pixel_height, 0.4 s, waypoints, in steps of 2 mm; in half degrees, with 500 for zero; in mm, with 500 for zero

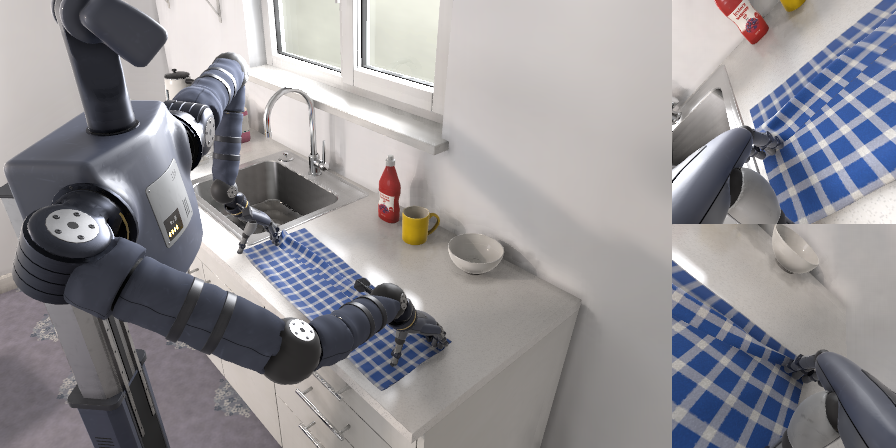R 151 859 853, -3 100 -4, 79 5 61, 96, tips 15 -12 123, 21 106 124, 4 106 126, -13 107 122, -28 104 102. L -253 855 1285, -13 99 -6, -80 -14 -58, 96, tips 15 13 123, 21 -105 124, 4 -106 125, -13 -107 121, -28 -104 102. Camera 1789, -1 52 85, 100 3 0

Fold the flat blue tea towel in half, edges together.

R413349464500500500500t500500500i500500500m500501499r500500500l500501500 L259244467t500500500i500500500m499499499r500500500l500499500
